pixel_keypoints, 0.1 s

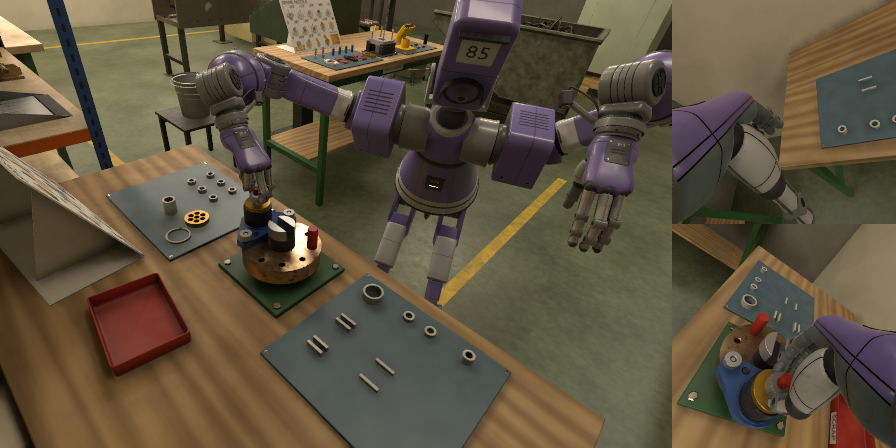R -166 -64 813, -8 80 60, 61 51 -60, 24, tips 16 26 124, 24 65 125, 6 66 125, -10 43 56. L 391 -6 638, -8 80 60, 34 -54 77, 96, tips 15 12 123, 21 -106 124, 4 -106 125, -13 -107 122. Base. Camera 604, 8 -80 -60

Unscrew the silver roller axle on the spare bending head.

R418374500416447497426460504t499500500i500500500m500500500r500499501 L771395500 B500500500
